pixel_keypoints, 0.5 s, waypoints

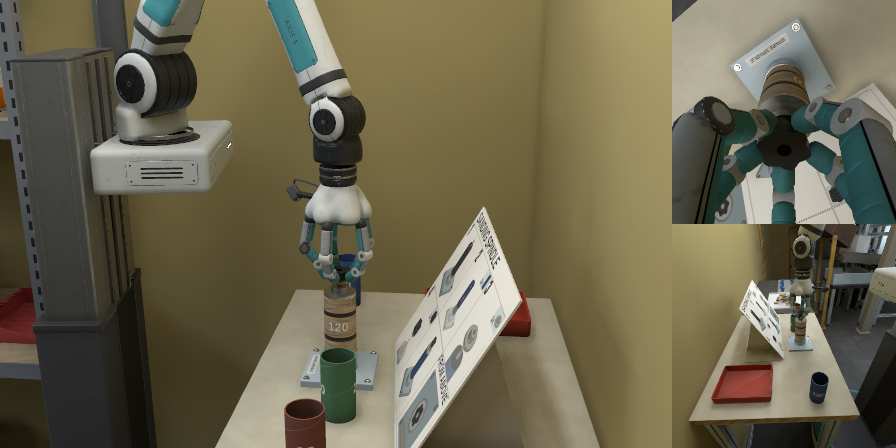R 6 77 1249, 1 96 29, 100 1 -8, 30, tips 0 -22 146, 22 -8 146, 14 20 146, -14 18 145, -21 -7 145. Camera 619, -2 -96 -29

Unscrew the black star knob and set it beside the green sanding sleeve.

R501460499496570486508561512t500514492i480509488m490480488r513485489l517507490
